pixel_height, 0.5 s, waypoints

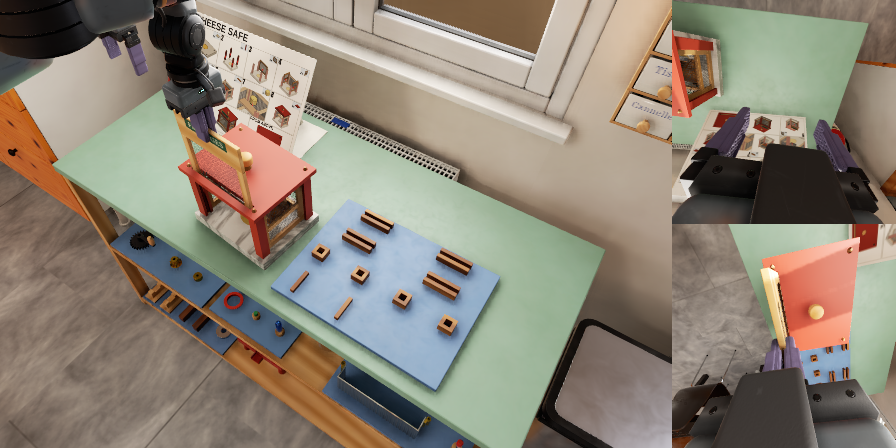R -250 634 725, 1 100 0, 64 -1 77, 7. L -482 658 1001, -1 100 0, -77 0 64, 93. Base. Camera 978, 0 79 62, 100 0 0

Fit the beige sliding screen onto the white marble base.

R207134335500500500493 L126059319 B500500500
